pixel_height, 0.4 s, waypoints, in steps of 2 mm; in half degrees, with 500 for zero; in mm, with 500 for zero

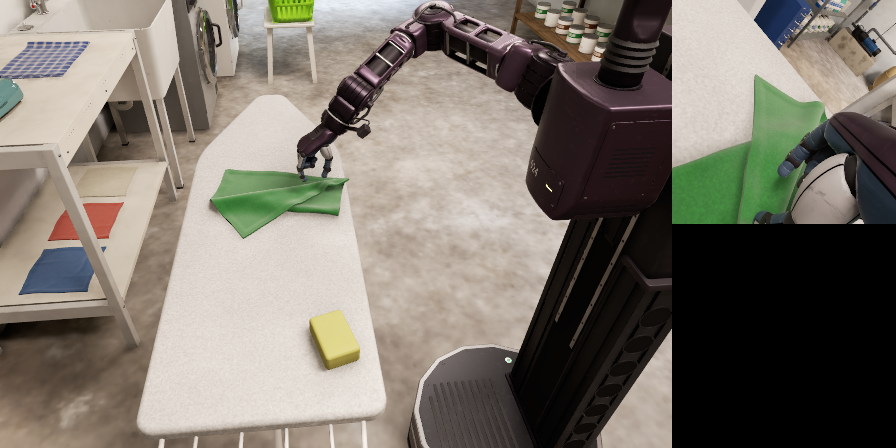R -50 617 911, 0 100 0, -95 0 -31, 20, tips 13 17 104, 13 62 105, 5 36 62, -9 35 55, -19 33 49. Camera 1564, 0 64 77, 100 0 0

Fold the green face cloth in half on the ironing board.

R275190474500559502499t500499500i500500500m500500500r500499501l501499502
